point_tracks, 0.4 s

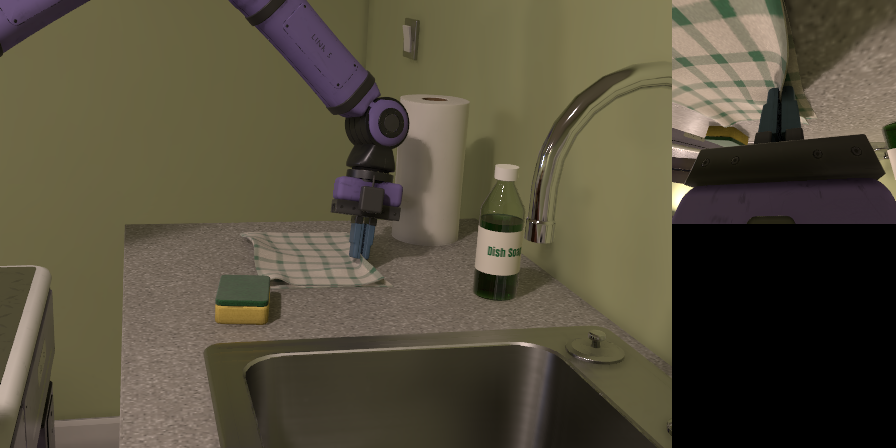R 35 39 1298, -14 99 -1, 98 13 15, 2. Camera 1334, 5 -96 -28
0: (369.7, 168.8, 1.299)
1: (351.5, 248.5, 1.297)
2: (366.0, 250.4, 1.300)

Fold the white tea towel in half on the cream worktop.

0: (375.3, 170.3, 1.300)
1: (353.4, 249.0, 1.296)
2: (366.5, 251.5, 1.299)
